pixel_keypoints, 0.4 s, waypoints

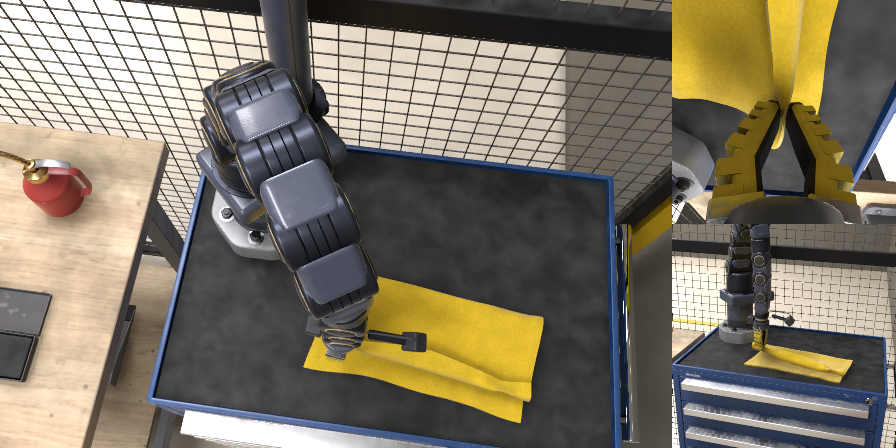R 3 164 888, -4 30 95, -24 92 -30, 0. Camera 954, 0 -37 -93

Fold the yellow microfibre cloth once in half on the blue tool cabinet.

R492672536493687529491703530
